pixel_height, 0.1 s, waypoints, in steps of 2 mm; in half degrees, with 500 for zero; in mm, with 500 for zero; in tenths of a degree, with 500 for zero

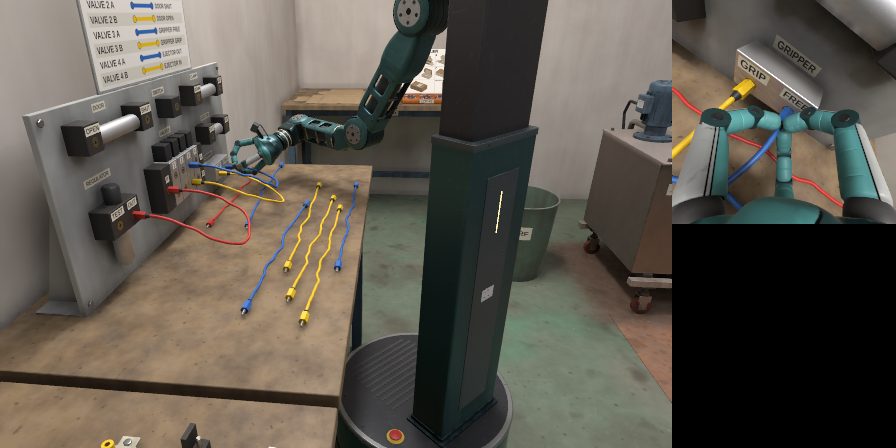R -317 415 1340, -90 41 -14, -13 5 99, 7, tips 0 -13 136, 7 4 135, -12 7 136. Base. Camera 1290, -1 42 91, 100 2 0

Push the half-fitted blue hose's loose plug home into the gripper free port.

R233165438500499500522t500489501i514508502m491505500 B500500500
